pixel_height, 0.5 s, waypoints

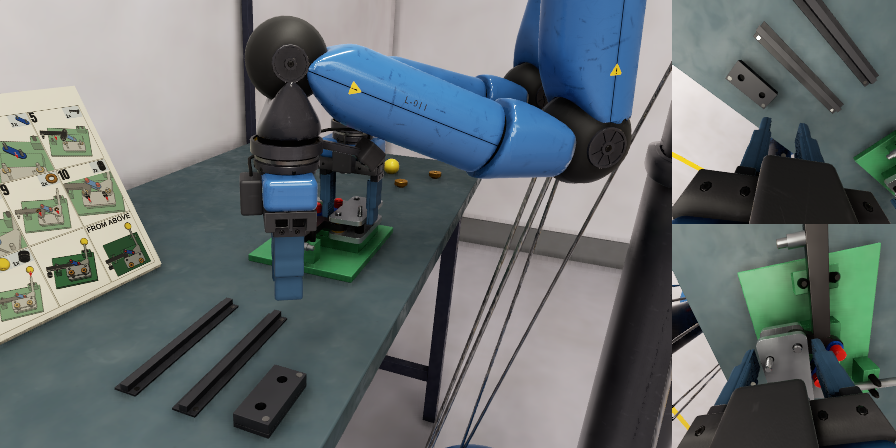R 32 304 813, 0 100 0, -93 0 38, 67. L -45 264 499, -1 100 0, -17 0 99, 32. Base. Camera 379, 1 37 93, 100 -3 0

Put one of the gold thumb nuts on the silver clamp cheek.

R349197098500500500500 L286277115500500500500 B500500500
